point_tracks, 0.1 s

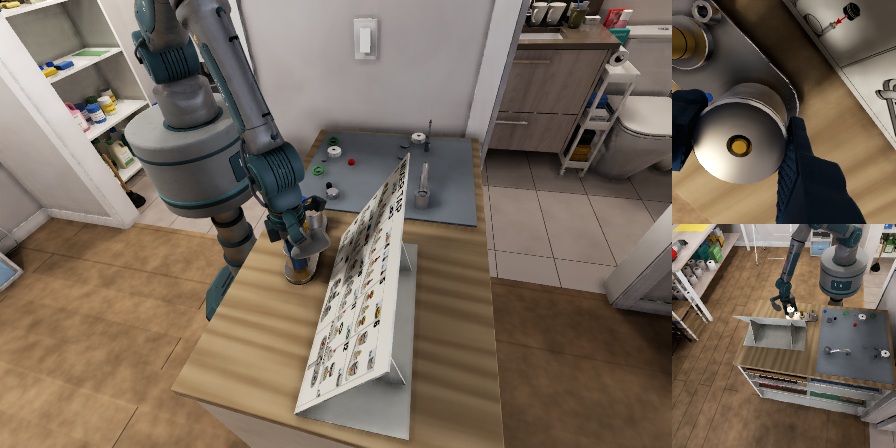R -81 84 709, 8 71 70, 35 64 -68, 55. Base. Camera 615, -8 -71 -70
0: (288.4, 222.8, 0.625)
1: (293.8, 249.4, 0.735)
2: (303.1, 274.0, 0.684)
base: (0.000, 0.000, 0.000)

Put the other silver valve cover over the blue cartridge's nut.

0: (288.7, 223.9, 0.628)
1: (294.6, 251.6, 0.734)
2: (302.7, 273.0, 0.690)
